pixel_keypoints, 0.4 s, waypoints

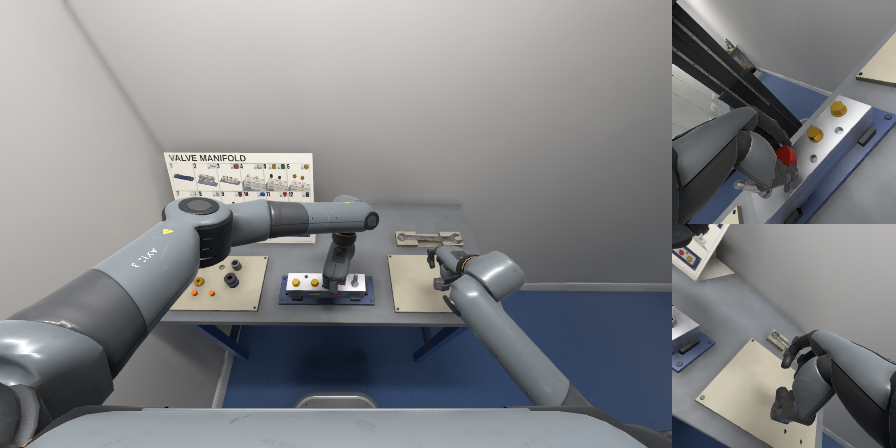R 270 135 665, 0 63 78, -1 -78 63, 16, tips 17 24 107, 26 69 109, 6 44 75, -13 40 66. L -8 162 728, 1 62 78, 24 -76 60, 26, tips 18 -26 123, 25 -68 125, 6 -69 124, -13 -42 57. Base. Head 0 52. Camera 752, 0 -62 -78

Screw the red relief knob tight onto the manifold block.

R615537498602585496597563503t500499500i500500500m500500499r500500500 L497550500502577488492585513t499488497i500508497m500506498r500499499 B500500500 E500500
